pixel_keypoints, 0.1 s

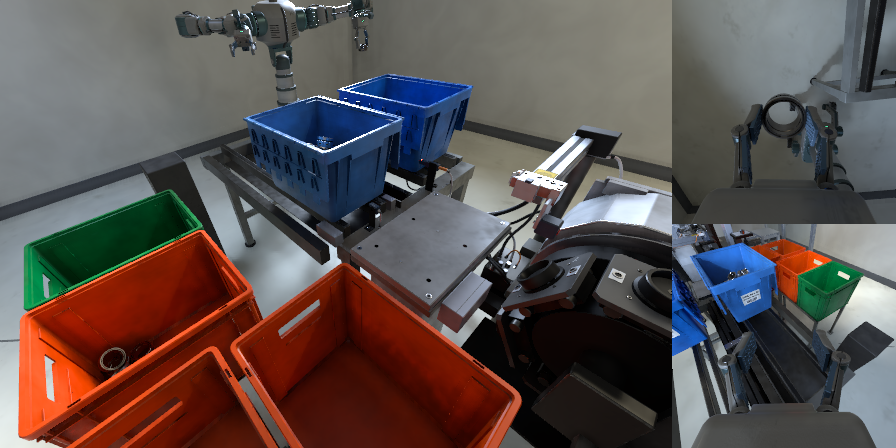R -397 -733 1194, 14 87 -48, -99 13 -6, 72. L 153 -1016 1593, 17 86 48, -84 38 -39, 53. Base. Camera 1212, -6 -77 -63

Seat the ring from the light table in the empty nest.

R407220500417241500396244500 L523195500521233502530231498 B497444534
